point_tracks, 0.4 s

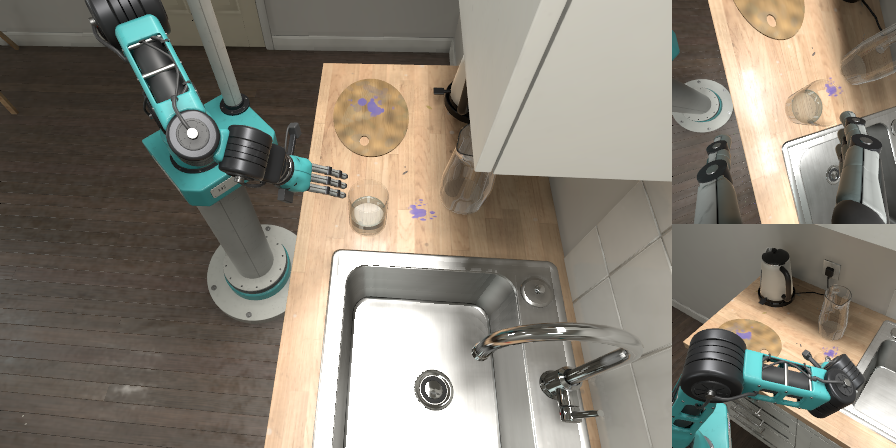R -45 -80 860, 43 13 89, 90 4 -44, 106, tips 0 -64 122, 19 62 123, 0 62 123, -19 62 123. Camera 888, -5 -50 -87
0: (281.4, 169.4, 0.753)
1: (287.1, 183.8, 0.888)
2: (340.8, 184.0, 0.833)
3: (0.000, -0.064, 0.122)
4: (0.019, 0.062, 0.123)
5: (0.000, 0.062, 0.123)
6: (-0.019, 0.062, 0.123)

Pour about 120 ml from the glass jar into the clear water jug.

0: (284.0, 195.0, 0.784)
1: (299.4, 190.8, 0.917)
2: (346.1, 204.4, 0.849)
